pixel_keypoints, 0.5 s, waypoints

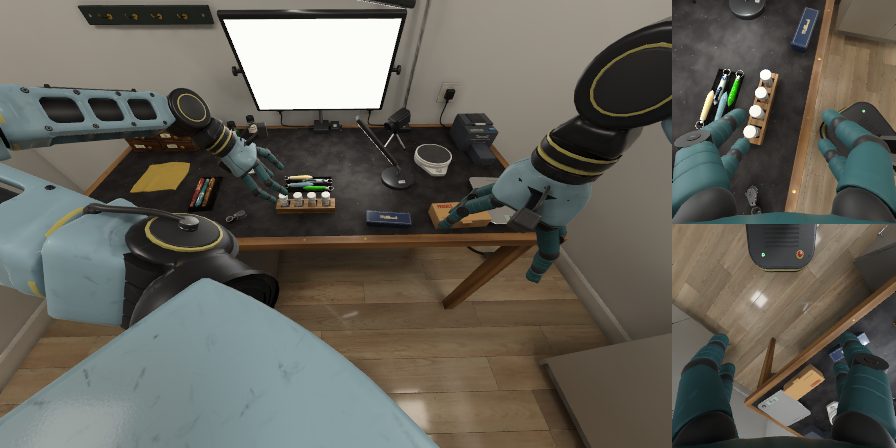R 238 23 342, 0 62 78, -72 -54 43, 112, tips 19 -66 131, 19 66 131, -19 66 131, -19 -66 131. L -152 -106 562, 54 40 74, 24 77 -59, 79, tips 19 48 131, 19 -47 131, -19 -47 131, -19 48 131. Camera 559, 0 -62 -79

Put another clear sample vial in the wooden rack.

R712429502701560502613487502 L396391491439459485436417496t500500500i500500500m500500500r500500500
